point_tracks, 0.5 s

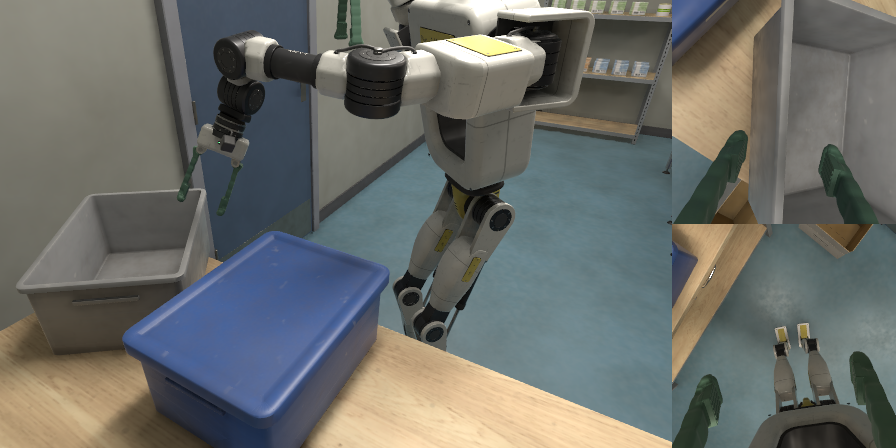R 29 -449 1073, -1 87 50, -24 -48 84, 124. L -294 -50 979, -39 89 24, -91 -35 -22, 72. Camera 680, 1 -87 -49
0: (348.3, -19.5, 1.014)
1: (355.5, 41.2, 1.013)
2: (339.7, 33.4, 1.134)
10: (219.7, 149.8, 0.950)
11: (181.1, 192.7, 0.969)
12: (221.7, 207.7, 0.988)

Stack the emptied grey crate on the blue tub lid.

0: (348.4, -19.5, 1.013)
1: (355.7, 41.2, 1.012)
2: (339.9, 33.4, 1.134)
10: (202.5, 148.1, 0.976)
11: (172.0, 195.2, 0.997)
12: (213.3, 204.1, 1.016)
